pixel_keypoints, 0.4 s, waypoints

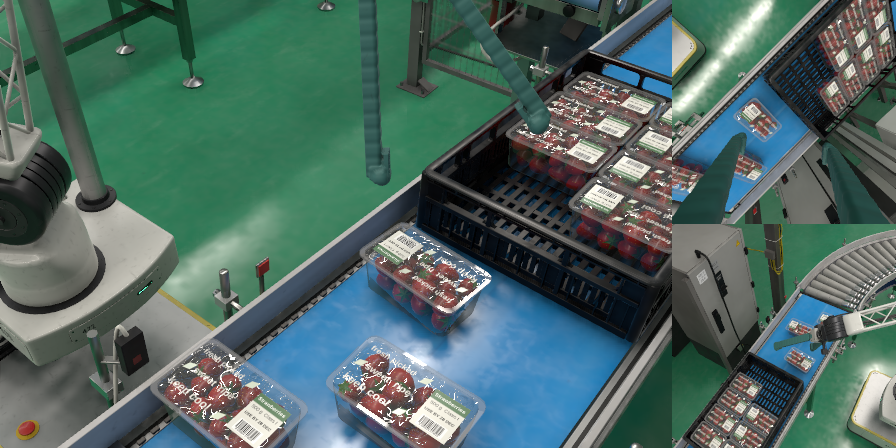R 163 -100 962, 35 89 28, 93 -30 -23, 190. Camera 856, -1 -73 -68

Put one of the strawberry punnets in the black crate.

R591319492539437548687426505
